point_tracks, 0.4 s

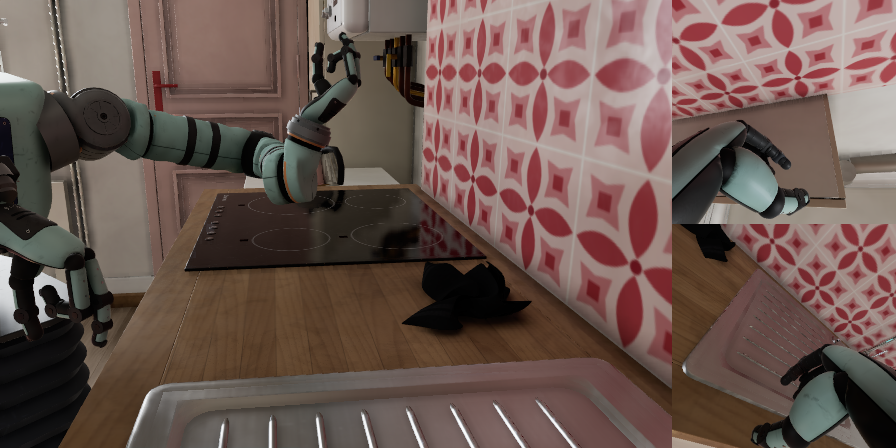R -227 89 469, 3 96 26, 97 3 -24, 33, tips 13 8 104, 13 71 105, 5 36 62. L -6 -260 812, -16 -98 13, -86 21 47, 15, tips 13 -20 104, 12 -59 105, 5 -36 62. Camera 323, 0 -96 -27
0: (40.0, 189.4, 0.437)
1: (38.3, 327.3, 0.475)
2: (92.0, 332.1, 0.462)
3: (0.013, 0.008, 0.104)
4: (0.013, 0.071, 0.105)
5: (0.005, 0.036, 0.062)
10: (344.5, 122.9, 0.796)
11: (320.6, 48.3, 0.820)
12: (341.1, 39.7, 0.804)
13: (0.013, -0.020, 0.104)
14: (0.012, -0.059, 0.105)
15: (0.005, -0.036, 0.062)

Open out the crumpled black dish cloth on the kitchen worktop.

0: (39.1, 189.6, 0.436)
1: (37.6, 327.7, 0.474)
2: (91.4, 332.5, 0.462)
5: (0.005, 0.037, 0.062)
10: (360.3, 126.1, 0.775)
11: (322.6, 55.0, 0.693)
12: (349.5, 49.1, 0.684)
13: (0.012, -0.020, 0.104)
